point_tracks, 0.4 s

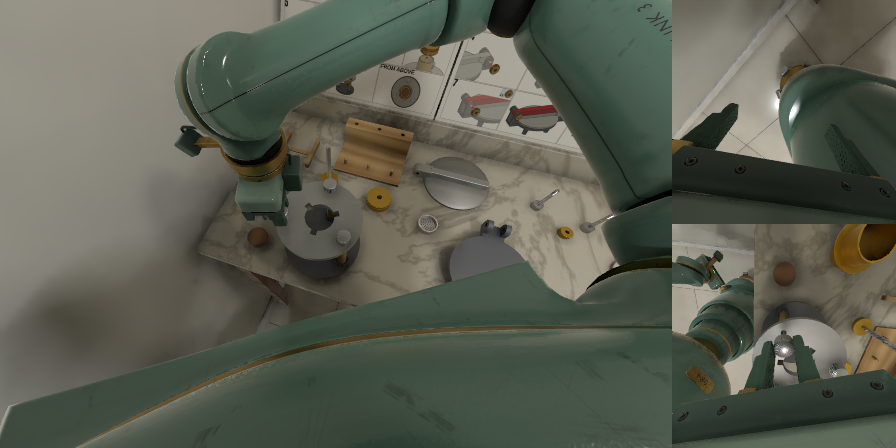R -89 -21 408, 0 44 90, -2 -90 44, 24. L -240 453 761, 0 44 90, 97 -23 11, 110. Base. Head -15 64. Camera 1351, 0 -44 -90
0: (259.7, 160.0, 0.301)
1: (278.4, 222.0, 0.398)
2: (280.6, 198.1, 0.418)
10: (241.5, 378.6, 0.653)
11: (276.3, 367.8, 0.768)
12: (232.8, 380.8, 0.754)
base: (0.000, 0.000, 0.000)
head: (-0.261, 1.116)

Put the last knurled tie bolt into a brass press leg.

0: (261.7, 165.8, 0.310)
1: (279.7, 222.8, 0.409)
2: (281.4, 203.5, 0.425)
10: (241.6, 378.6, 0.653)
11: (276.3, 367.8, 0.768)
12: (232.8, 380.8, 0.754)
head: (-0.261, 1.114)
